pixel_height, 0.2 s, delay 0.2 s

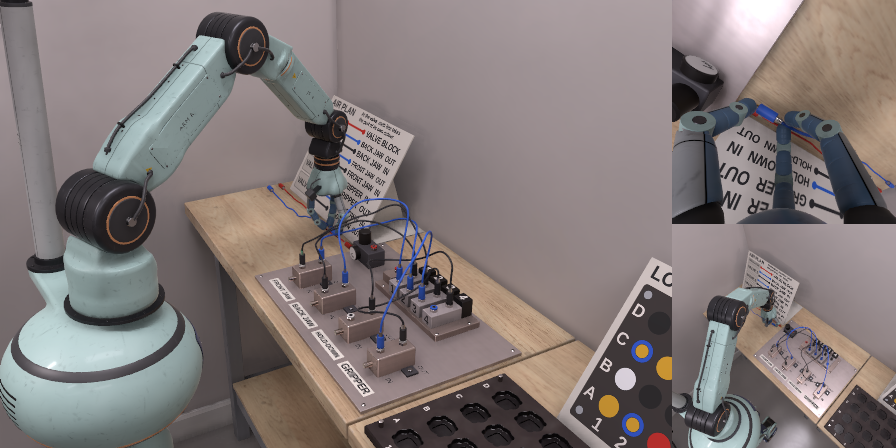R -32 700 1438, -1 100 3, -60 -3 80, 26, tips 0 -44 147, 8 5 147, -9 5 147. Camera 755, -1 44 90, 100 2 0

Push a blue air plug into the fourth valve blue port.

R327222055500500500496t500506500i499500499m502499499
